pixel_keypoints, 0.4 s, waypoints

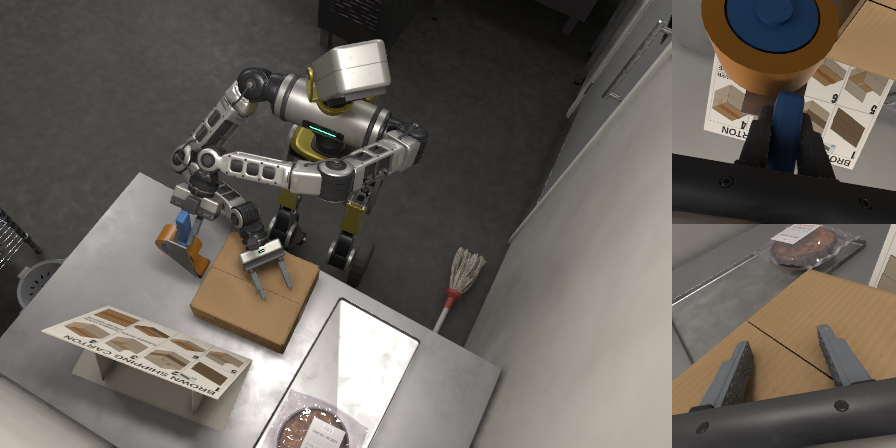R -158 170 1524, 38 93 4, -89 37 -25, 62. L -368 33 1417, -38 89 25, 92 40 -3, 22. Base. Camera 1562, 7 -43 -90

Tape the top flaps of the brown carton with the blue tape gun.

R422536507452590509425608510 L366458512358529512346522513 B500500500
